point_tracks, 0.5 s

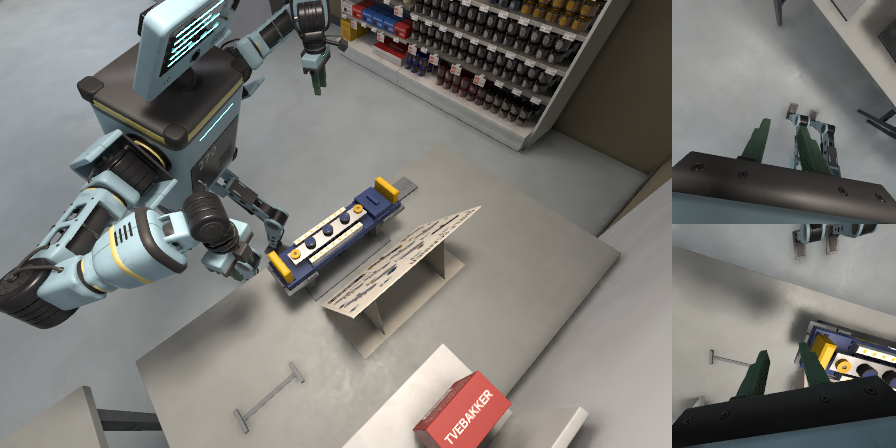R -221 103 727, 7 56 83, 36 -79 50, 41. L -51 -452 1010, 8 56 83, -35 79 -50, 38. Base. Camera 887, -7 -56 -83
0: (223.5, 240.6, 0.628)
1: (235.4, 277.6, 0.712)
2: (248.7, 255.4, 0.742)
10: (314.5, 48.8, 0.910)
11: (316.1, 91.2, 0.995)
12: (322.7, 81.3, 1.024)
base: (0.000, 0.000, 0.000)

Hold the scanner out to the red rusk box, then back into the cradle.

0: (223.8, 240.5, 0.628)
1: (235.7, 277.5, 0.712)
2: (248.9, 255.3, 0.743)
10: (314.7, 48.8, 0.910)
11: (316.2, 91.2, 0.995)
12: (322.8, 81.3, 1.024)
base: (-0.005, -0.008, 0.026)
